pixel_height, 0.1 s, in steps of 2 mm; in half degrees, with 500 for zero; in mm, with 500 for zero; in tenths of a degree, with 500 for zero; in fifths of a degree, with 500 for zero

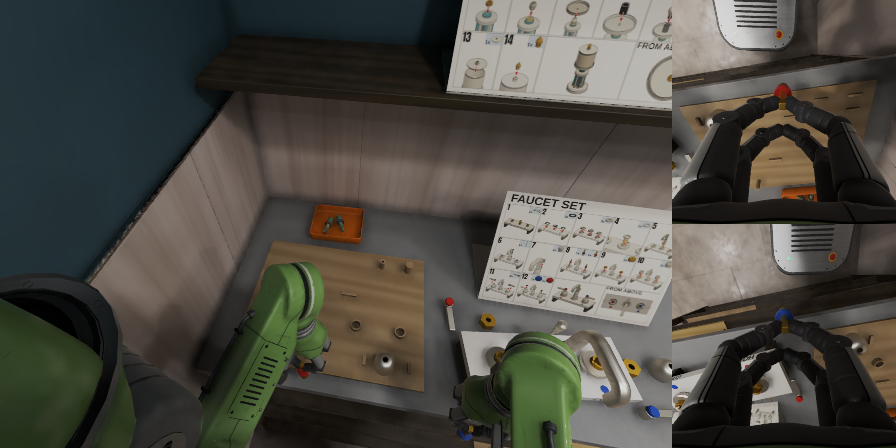R 241 658 121, 0 100 0, -94 0 33, 2, tips 18 -7 147, 18 11 147, -18 4 145, -18 -6 145. L -62 659 230, 0 100 0, -94 0 34, 2, tips 18 7 146, 18 -11 146, -18 -6 145, -18 4 145. Base. Head 20 49. Camera 1605, 0 75 66, 100 0 0

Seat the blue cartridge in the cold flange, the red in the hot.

R471417474500500500498t500517491i500471484m500478487r500521488 L304354473500500500498t500484491i500524487m500522488r500478487 B499499500
